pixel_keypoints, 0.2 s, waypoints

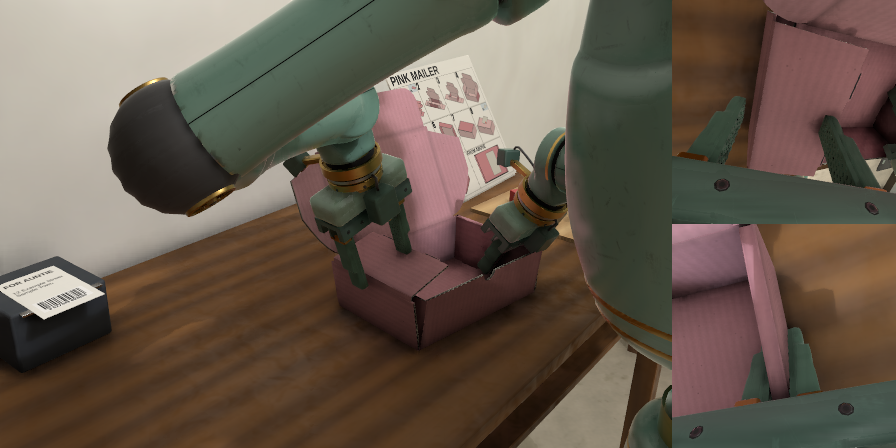R 225 56 1026, -33 64 70, 77 -25 59, 9. L 54 44 861, 26 80 54, 73 -53 43, 66. Base. Camera 463, 0 -92 -38

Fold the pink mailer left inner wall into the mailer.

R696484501647564506656558500 L519439503568527504520588507 B500500500
